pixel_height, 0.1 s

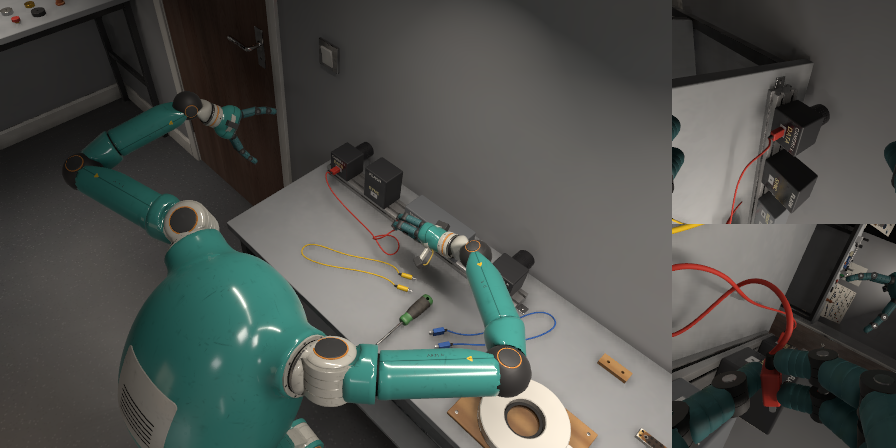R 162 1033 917, -67 31 68, -52 -85 -12, 5, tips 0 -20 145, 12 2 140, -12 2 139. L -211 974 1199, 70 65 30, 42 -71 56, 126, tips 0 75 145, 12 -74 147, -12 -74 147. Base. Camera 1165, 0 75 66, 100 0 0

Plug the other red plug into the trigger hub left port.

R404226127497511515495t500525488i500485491m500486491 L260134192 B500500500
